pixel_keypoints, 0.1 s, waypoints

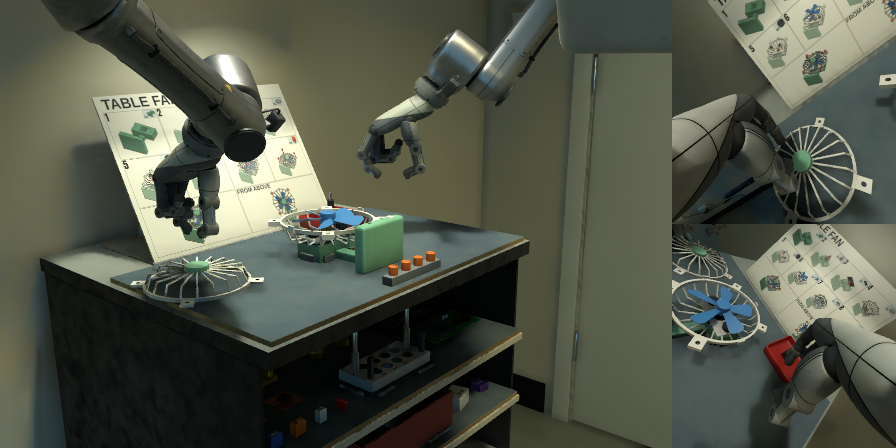R 100 -84 1261, 1 97 25, -98 -4 21, 22, tips 15 24 122, 17 78 123, 7 47 80, -11 44 71. L -203 15 1014, 1 97 24, 73 15 -66, 11, tips 16 -31 122, 18 -70 123, 7 -47 80, -11 -43 71. Camera 346, -2 -97 -25

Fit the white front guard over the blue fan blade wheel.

R555327500569429499542428501t500500500i500500500m500500500r500500500 L352394501363519504352514500t500500500i500500500m500500500r500500499
